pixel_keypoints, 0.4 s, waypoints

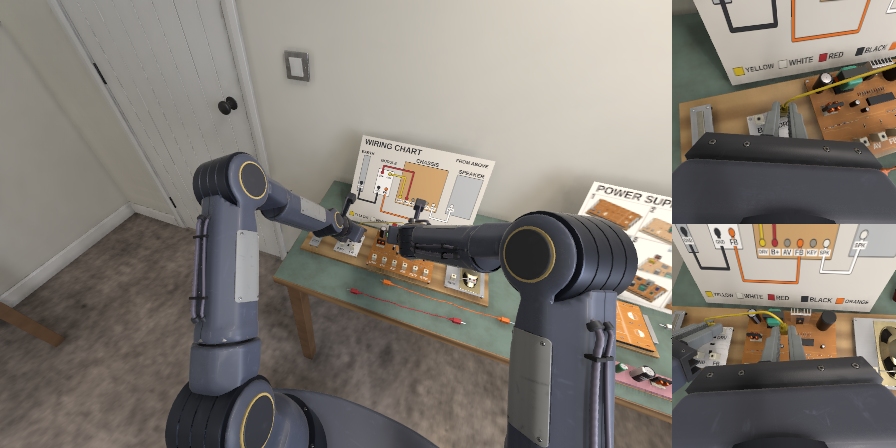R 208 35 827, 16 -1 99, 97 16 -16, 11. L 74 19 921, 45 10 89, 77 46 -44, 11. Base. Camera 735, 0 -69 -72

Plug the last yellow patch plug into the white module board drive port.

R572520500565516499571517501 L506502501527512496516502504 B500500500
